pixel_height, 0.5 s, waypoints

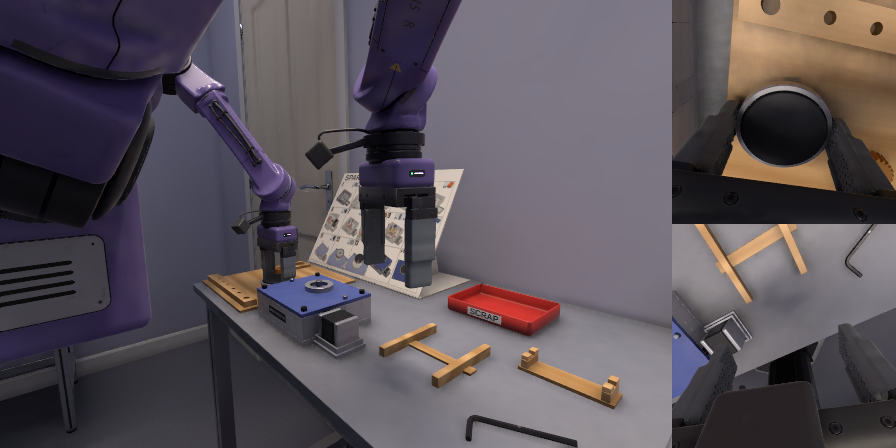R 67 105 393, 0 100 0, 34 0 -94, 94. L -133 222 713, 0 100 0, -62 0 79, 77. Base. Camera 253, 0 14 99, 100 2 0

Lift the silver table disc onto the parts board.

R392263148 L278282025500500500517 B500500500
